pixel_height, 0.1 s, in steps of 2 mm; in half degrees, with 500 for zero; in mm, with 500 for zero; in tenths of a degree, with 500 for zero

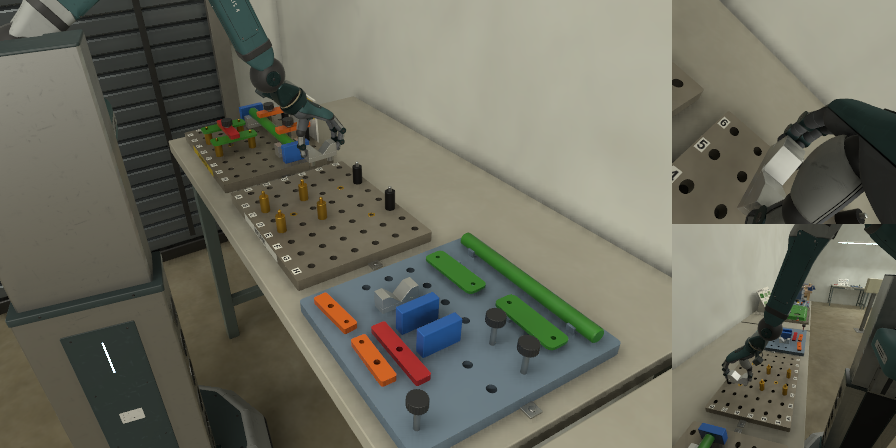R -73 555 1201, 0 100 0, 89 0 46, 71, tips 15 6 124, 24 91 125, 6 91 125. Base. Camera 1529, -3 54 84, 100 6 0

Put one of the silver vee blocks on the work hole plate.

R319157472500500501485t501520499i499490500m500490499 B500500500
